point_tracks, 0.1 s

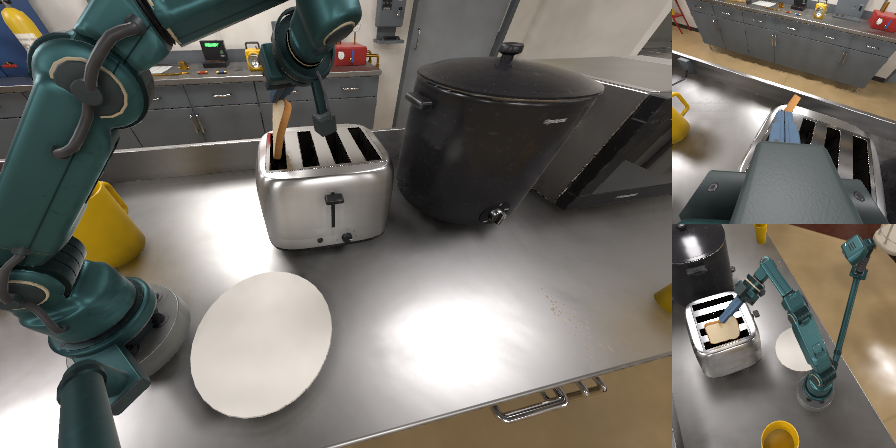R -105 -229 399, -43 -18 89, 87 -34 35, 0. Camera 1310, 0 -71 -70
0: (293.7, 64.0, 0.292)
1: (270.6, 95.2, 0.395)
2: (281.5, 93.6, 0.402)

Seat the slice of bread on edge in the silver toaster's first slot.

0: (290.2, 67.9, 0.299)
1: (270.4, 104.5, 0.405)
2: (281.0, 102.8, 0.412)
